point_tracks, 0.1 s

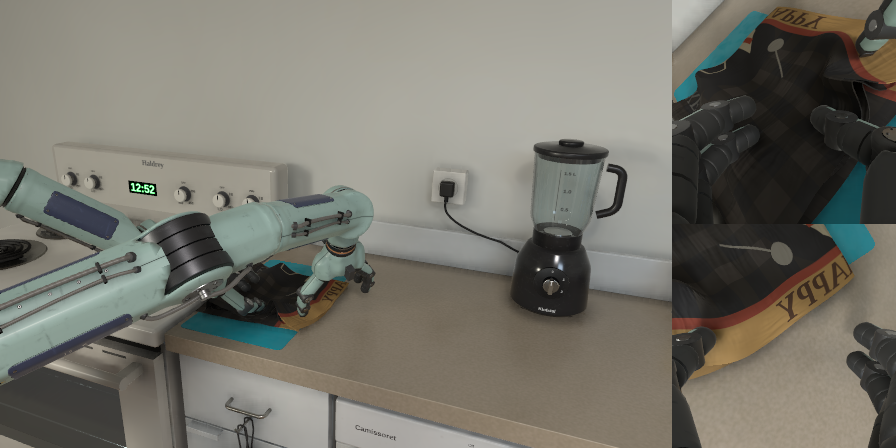R -5 156 1178, -8 64 76, 85 -35 38, 129, tips 0 -77 177, 15 75 178, -15 75 178. L -187 153 1190, 58 40 71, 42 60 -68, 50, tips 0 37 177, 15 -35 178, -15 -36 178. Camera 569, 1 -95 -32
0: (337.1, 261.9, 1.087)
1: (303.2, 307.7, 1.150)
2: (360.8, 280.3, 1.207)
3: (0.000, -0.077, 0.177)
4: (0.015, 0.075, 0.178)
5: (-0.015, 0.075, 0.178)
10: (211.1, 273.9, 1.105)
11: (256.3, 302.6, 1.166)
12: (246.6, 281.1, 1.214)
13: (0.000, 0.037, 0.177)
14: (0.015, -0.035, 0.178)
15: (-0.015, -0.036, 0.178)

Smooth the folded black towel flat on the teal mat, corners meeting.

0: (337.2, 263.6, 1.088)
1: (303.8, 309.8, 1.151)
2: (361.5, 281.2, 1.209)
3: (0.000, -0.078, 0.177)
5: (-0.015, 0.076, 0.178)
10: (211.0, 275.6, 1.106)
11: (256.2, 304.4, 1.167)
12: (246.4, 282.7, 1.214)
